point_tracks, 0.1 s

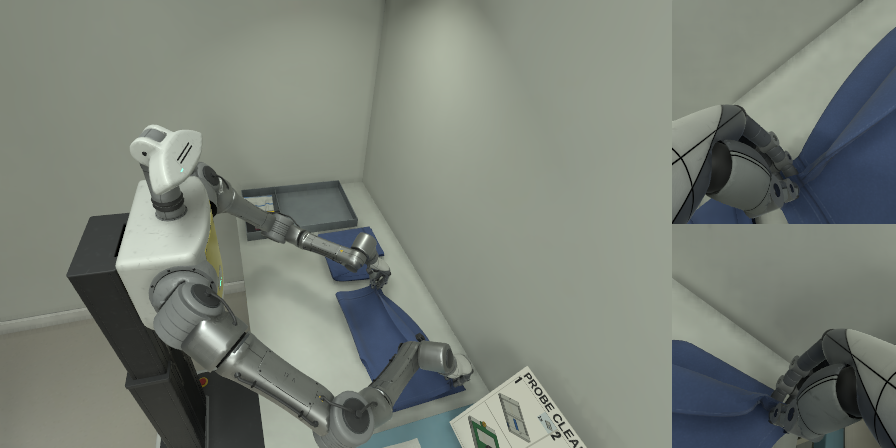R 359 486 1129, -5 76 65, 96 -15 25, 0, tips 18 47 134, 24 64 135, 6 64 136, -12 58 132. L 154 248 1429, -26 77 58, -93 -3 -37, 0, tips 18 -48 134, 25 -64 135, 7 -62 135, -11 -59 131. Base. Camera 1159, 6 -76 -65
0: (458.2, 356.3, 1.051)
1: (444.9, 376.5, 1.126)
2: (450.6, 374.8, 1.132)
3: (0.018, 0.047, 0.134)
4: (0.024, 0.064, 0.135)
5: (0.006, 0.064, 0.136)
6: (-0.012, 0.058, 0.132)
10: (383.2, 263.6, 1.359)
11: (371.0, 284.7, 1.425)
12: (375.4, 284.5, 1.432)
13: (0.018, -0.048, 0.134)
14: (0.025, -0.064, 0.135)
15: (0.007, -0.062, 0.135)
16: (-0.011, -0.059, 0.131)
base: (0.000, 0.000, 0.000)

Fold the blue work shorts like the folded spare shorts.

0: (461.8, 358.0, 1.066)
1: (448.9, 377.7, 1.141)
2: (454.3, 376.1, 1.146)
3: (0.021, 0.072, 0.122)
4: (0.023, 0.052, 0.130)
5: (0.006, 0.055, 0.132)
10: (385.9, 264.6, 1.367)
11: (373.1, 285.5, 1.433)
12: (377.4, 285.3, 1.440)
13: (0.020, -0.070, 0.123)
14: (0.023, -0.051, 0.130)
15: (0.006, -0.056, 0.133)
